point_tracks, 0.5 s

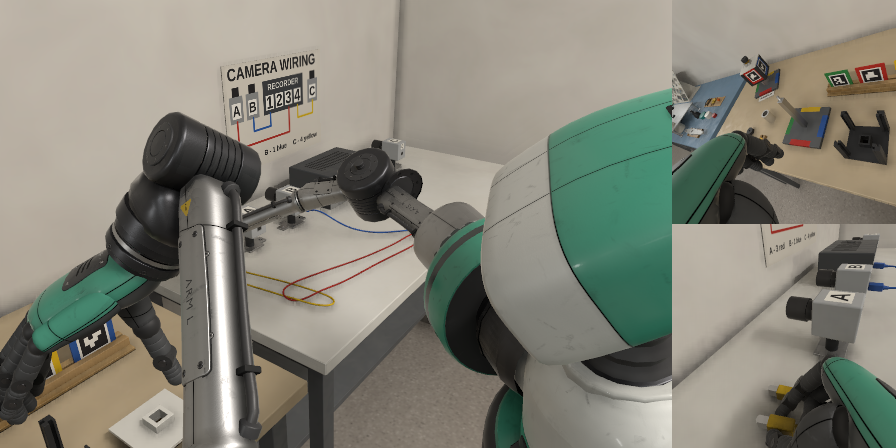R -315 85 1181, -58 56 59, 45 -39 81, 4, tips 16 33 124, 16 58 124, 6 44 65, -10 41 58, -21 41 53. L -199 134 454, 0 90 43, 99 -7 15, 96, tips 15 12 123, 21 -106 124, 4 -106 125, -13 -107 122, -28 -104 102. Base. Camera 612, 0 -90 -43
0: (217.7, 231.3, 1.110)
1: (190.1, 263.6, 1.171)
2: (197.1, 258.8, 1.190)
3: (0.016, 0.033, 0.124)
4: (0.016, 0.058, 0.124)
5: (0.006, 0.044, 0.065)
6: (-0.010, 0.041, 0.058)
7: (-0.021, 0.041, 0.053)
10: (73.3, 257.0, 0.402)
11: (173.0, 371.7, 0.463)
12: (30.4, 387.8, 0.445)
13: (0.015, 0.012, 0.123)
14: (0.021, -0.106, 0.124)
15: (0.004, -0.106, 0.125)
16: (-0.013, -0.107, 0.122)
17: (-0.028, -0.104, 0.102)
base: (0.000, 0.000, 0.000)

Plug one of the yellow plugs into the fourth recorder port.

0: (241.3, 222.0, 1.035)
1: (210.9, 256.5, 1.098)
2: (217.0, 252.4, 1.114)
3: (0.017, 0.041, 0.122)
4: (0.017, 0.051, 0.122)
5: (0.006, 0.045, 0.064)
6: (-0.011, 0.043, 0.057)
7: (-0.021, 0.042, 0.051)
10: (74.7, 256.5, 0.402)
11: (174.2, 371.4, 0.462)
12: (31.4, 387.3, 0.445)
